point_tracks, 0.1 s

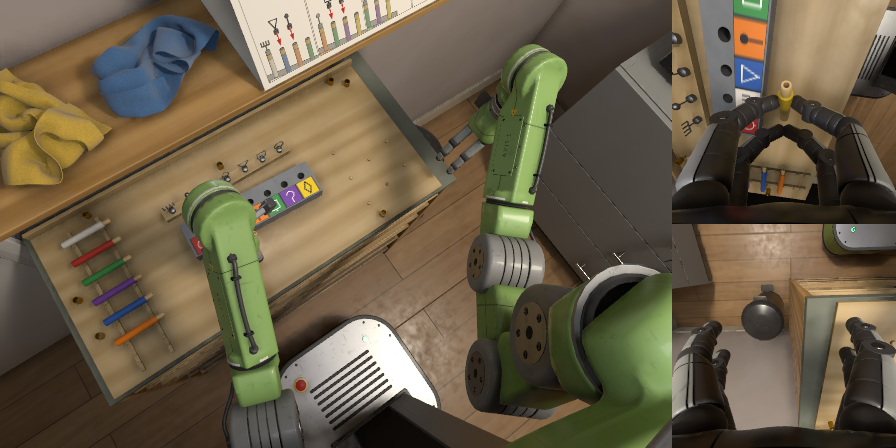R 295 -169 925, -8 27 96, -83 52 -21, 126, tips 18 -74 147, 18 74 147, -18 74 147, -18 -74 147. L -187 46 807, -13 22 97, 63 77 -9, 9, tips 18 13 146, 18 -12 146, -18 -6 145, -18 6 145. Base. Camera 894, 8 -27 -96
0: (496.1, 116.5, 0.810)
1: (497.0, 128.6, 0.941)
2: (445.6, 161.4, 0.909)
3: (0.018, -0.074, 0.147)
4: (0.018, 0.074, 0.147)
5: (-0.018, 0.074, 0.147)
6: (-0.018, -0.074, 0.147)
10: (229.0, 234.8, 0.691)
11: (240.3, 253.3, 0.806)
12: (231.0, 241.5, 0.808)
13: (0.018, 0.013, 0.146)
14: (0.018, -0.012, 0.146)
15: (-0.018, -0.006, 0.145)
16: (-0.018, 0.006, 0.145)
base: (0.000, 0.000, 0.000)

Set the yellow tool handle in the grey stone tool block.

0: (496.1, 116.5, 0.810)
1: (496.9, 128.7, 0.940)
2: (445.6, 161.4, 0.909)
10: (238.2, 219.4, 0.682)
11: (260.2, 228.7, 0.800)
12: (253.3, 220.7, 0.802)
13: (0.018, 0.004, 0.142)
14: (0.018, 0.002, 0.141)
15: (-0.018, 0.005, 0.141)
16: (-0.018, -0.005, 0.141)
